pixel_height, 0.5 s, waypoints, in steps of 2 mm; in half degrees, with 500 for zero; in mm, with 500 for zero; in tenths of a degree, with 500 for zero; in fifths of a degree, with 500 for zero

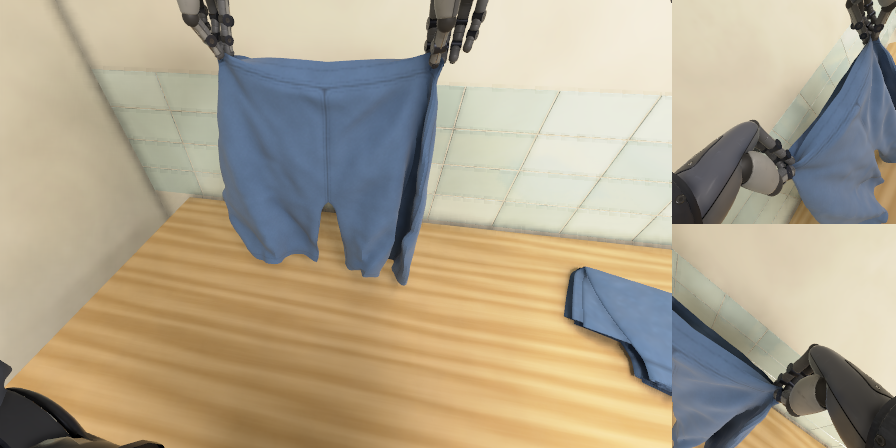R 142 78 458, 1 99 17, 9 -17 98, 0, tips 15 39 124, 21 51 126, 3 48 126, -12 47 122, -28 49 109. L -181 78 516, 11 98 14, -62 18 -76, 0, tips 16 -37 123, 22 -50 126, 5 -46 125, -12 -47 122, -28 -49 109. Base. Head 17 41. Camera 1390, 0 66 75, 100 0 0

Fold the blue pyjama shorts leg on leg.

R434053656500500500501t505537480i497476488m501489493r500500500l500500500 L222046656t504465482i496523489m500510494l500500500 E500501
